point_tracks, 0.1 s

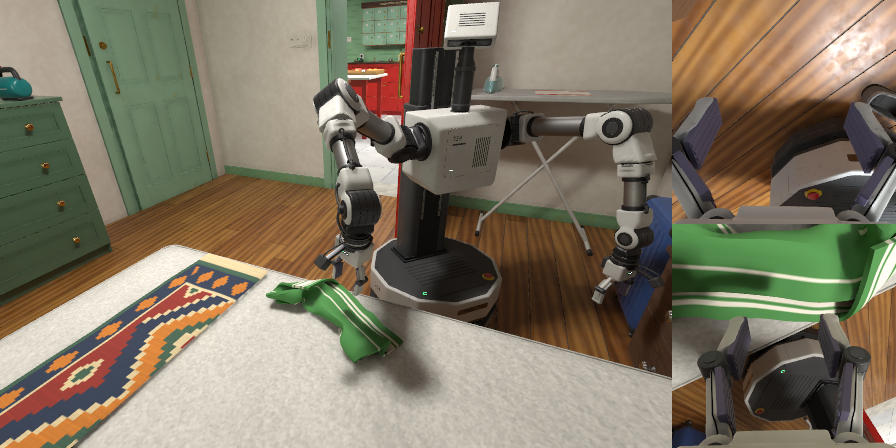R 27 136 827, -10 77 63, -70 -50 50, 56. L 856 231 1083, 3 89 45, -94 18 -28, 96. Camera 1122, -3 -89 -45
0: (353.3, 243.1, 0.752)
1: (358.2, 289.5, 0.808)
2: (335.3, 270.8, 0.847)
10: (621.0, 264.6, 1.029)
11: (594.6, 301.2, 1.066)
12: (621.1, 292.4, 1.099)

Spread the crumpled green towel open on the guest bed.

0: (372.5, 247.3, 0.742)
1: (377.9, 296.4, 0.789)
2: (350.9, 280.3, 0.825)
10: (621.1, 264.6, 1.029)
11: (594.6, 301.2, 1.066)
12: (621.2, 292.5, 1.100)
